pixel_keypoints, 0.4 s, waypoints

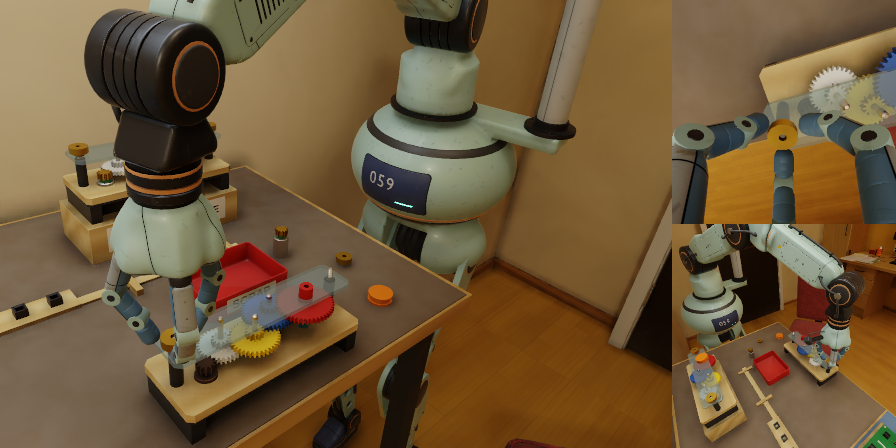R -154 105 506, -10 87 48, 99 10 1, 29, tips 0 -23 146, 19 12 146, -20 11 146. Base. Camera 452, 10 -87 -48

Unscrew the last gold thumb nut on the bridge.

R332500500330637537349687462t500500500i500500500m500500500
